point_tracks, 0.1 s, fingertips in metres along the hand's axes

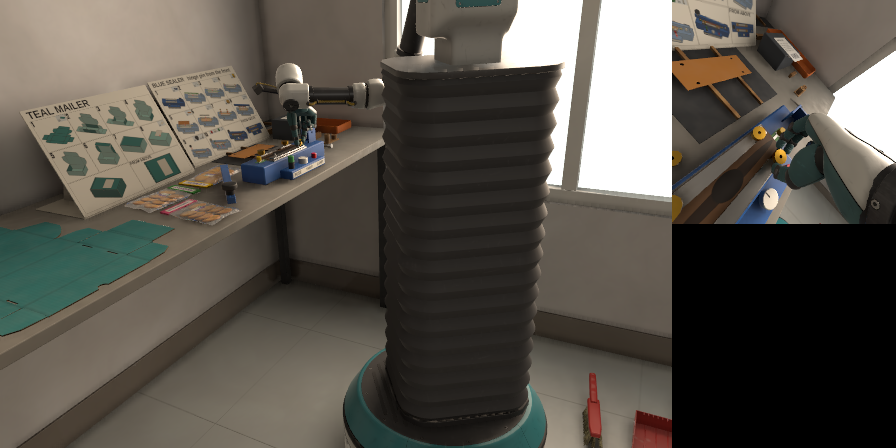R -115 -257 1706, 3 92 38, 21 -38 90, 22, tips 15 28 124, 24 65 125, 6 64 126, -10 40 66, -22 40 59. Base. Camera 1277, -5 -92 -38
0: (295.2, 99.7, 1.660)
1: (295.6, 140.8, 1.687)
2: (299.3, 137.5, 1.725)
3 thumb: (0.015, 0.028, 0.124)
4 index: (0.024, 0.065, 0.125)
5 middle: (0.006, 0.064, 0.126)
6 ring: (-0.010, 0.040, 0.066)
7 little: (-0.022, 0.040, 0.059)
base: (0.000, 0.000, 0.000)

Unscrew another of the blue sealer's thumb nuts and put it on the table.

0: (294.3, 99.9, 1.660)
1: (297.7, 140.5, 1.691)
2: (297.0, 138.0, 1.722)
3 thumb: (0.016, 0.039, 0.121)
4 index: (0.023, 0.060, 0.124)
5 middle: (0.006, 0.059, 0.124)
6 ring: (-0.010, 0.040, 0.065)
7 little: (-0.021, 0.040, 0.059)
